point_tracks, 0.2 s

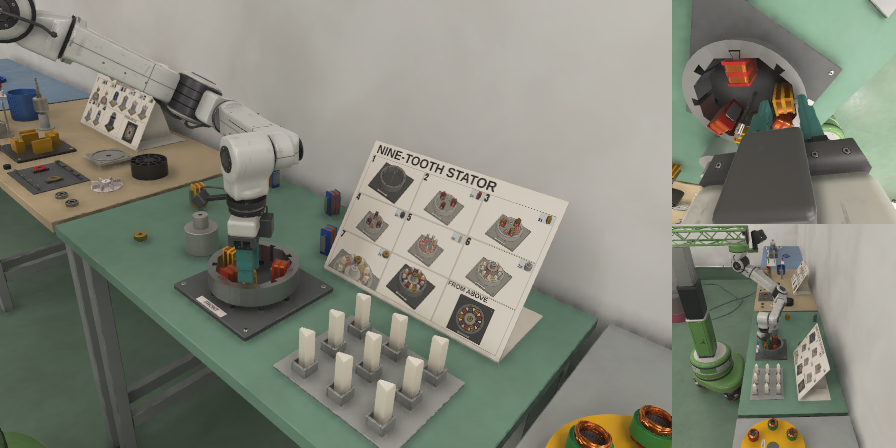R -164 84 972, -5 89 46, -5 46 -89, 39. Base. Camera 616, 5 -89 -46
0: (245.9, 210.6, 0.917)
1: (250.6, 259.8, 0.998)
2: (244.3, 276.6, 0.946)
base: (0.000, 0.000, 0.000)

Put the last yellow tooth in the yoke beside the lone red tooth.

0: (245.0, 190.9, 0.900)
1: (249.7, 242.6, 0.981)
2: (243.5, 258.7, 0.929)
